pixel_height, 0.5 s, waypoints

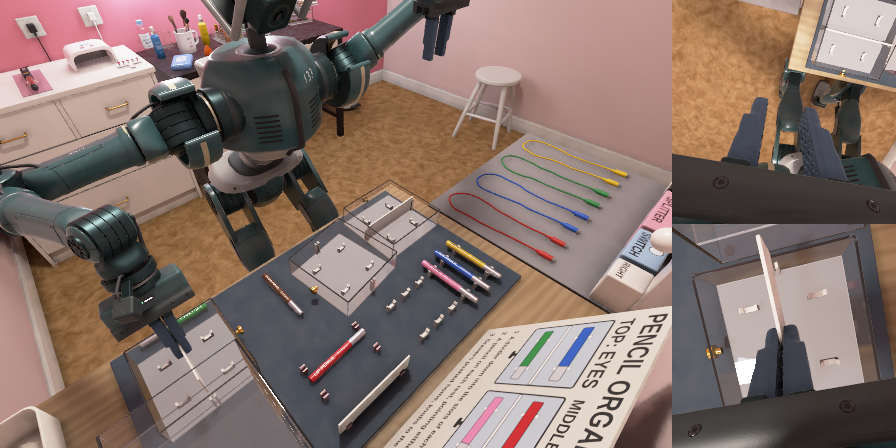R -258 504 248, 26 92 -30, -75 0 -66, 2. L 192 244 741, 0 100 0, -76 0 -65, 28. Base. Camera 599, -2 70 71, 100 3 0

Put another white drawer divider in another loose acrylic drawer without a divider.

R182349079502500502498 L433050355 B500500500
